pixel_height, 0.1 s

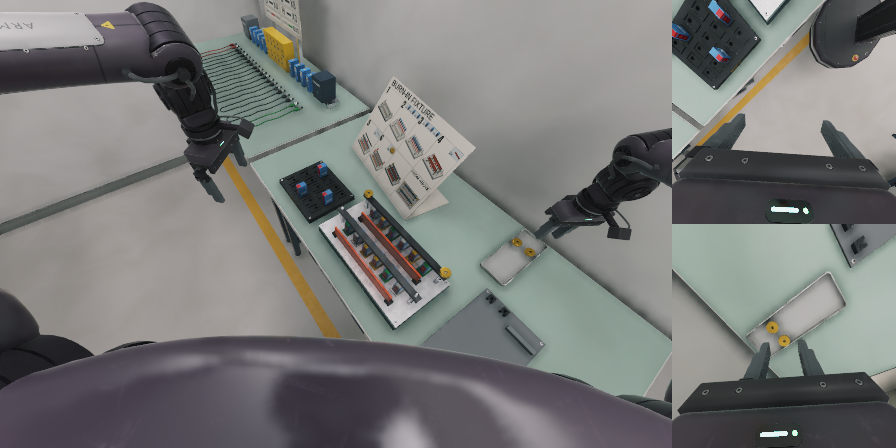R 582 564 331, 0 100 -1, -100 0 -3, 39. L -252 420 400, 1 100 0, -23 0 -97, 110. Base. Camera 693, 0 84 54, 100 0 0

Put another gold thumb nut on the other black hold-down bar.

R550237109500481500499 L230178273500500500500 B500500500
